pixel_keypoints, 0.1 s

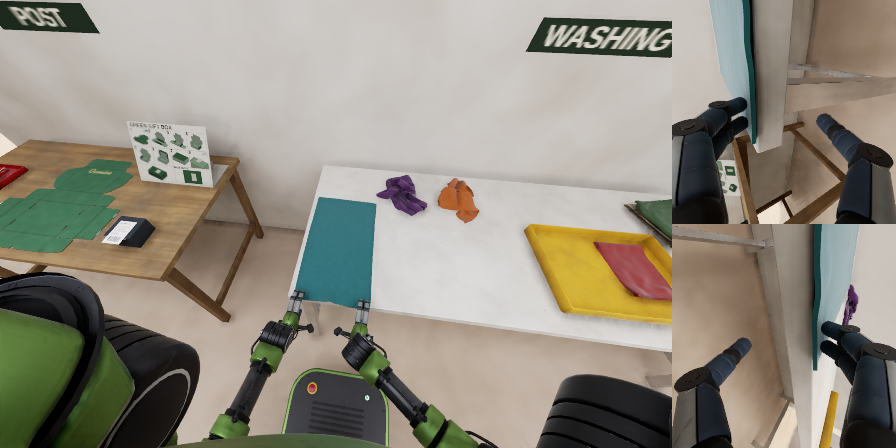R 96 334 867, 18 -36 92, 10 -92 -38, 77, tips 0 -46 145, 12 48 147, -12 48 146. L -140 305 889, 15 -37 92, -9 92 38, 76, tips 0 46 145, 12 -48 147, -12 -47 146. Base. Head 8 52. Camera 862, 0 -62 -79

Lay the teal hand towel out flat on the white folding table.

R522674493523647491526622497t500500500i500496500m500495501 L451658493462633492462607497t500499500i500504500m500503501 B500500500
